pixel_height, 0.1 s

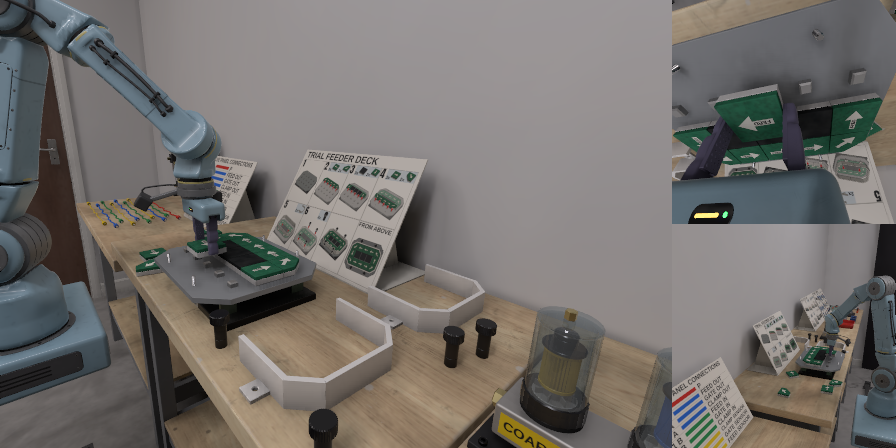R -262 210 653, -1 100 2, -66 -2 75, 54. Base. Camera 315, 1 26 97, 100 -2 0

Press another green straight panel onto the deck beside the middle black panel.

R200241102500501500491
